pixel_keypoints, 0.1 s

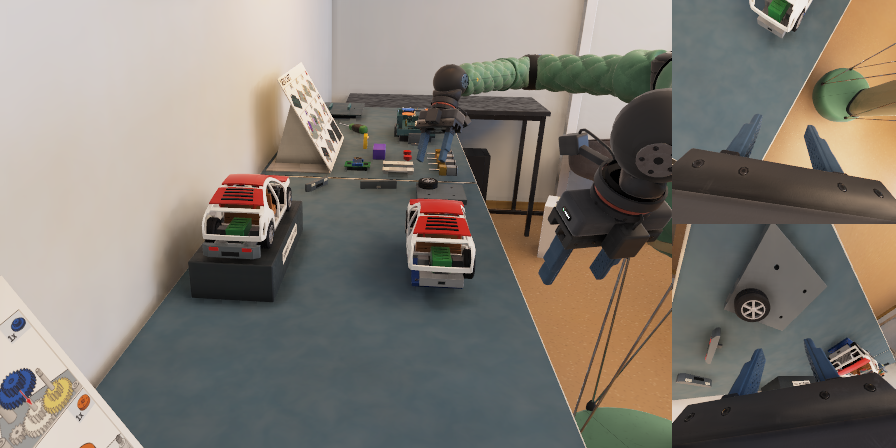R 241 -170 1436, -26 95 -16, 73 9 -67, 55. L 290 56 692, -9 67 74, 98 -7 19, 60. Camera 1336, 1 -93 -38

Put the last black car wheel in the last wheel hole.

R611333519585392513611396517 L780465500
